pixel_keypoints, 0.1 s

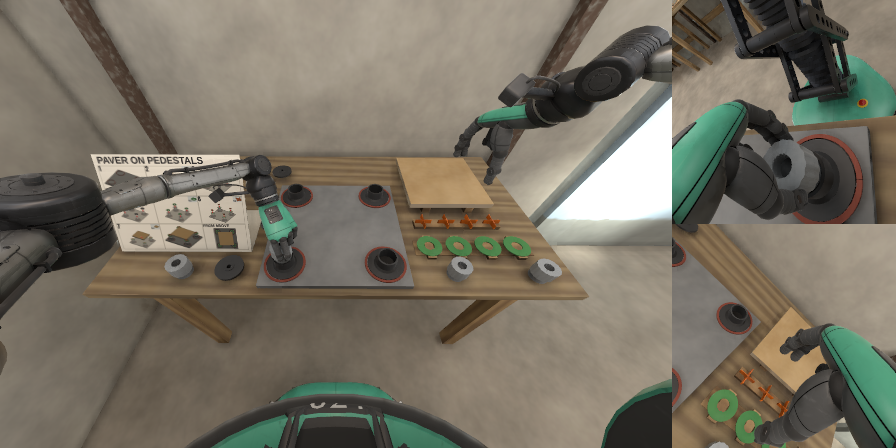R 290 -127 468, 0 66 75, -18 -74 65, 84, tips 15 -3 125, 24 96 126, 6 97 125, -10 40 66, -21 40 59. L -155 70 617, 0 66 75, -50 -65 57, 50, tips 14 -9 124, 23 -73 125, 7 -75 125, -11 -43 56, -22 -42 50. Base. Head 0 45. Camera 590, 0 -66 -75

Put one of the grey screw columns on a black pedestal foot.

R669317502t500500500i500500500m500500500r500500499l500500500 L434492501440526494447547507t500491499i500504499m500504499r500500500l500500500 B500500500
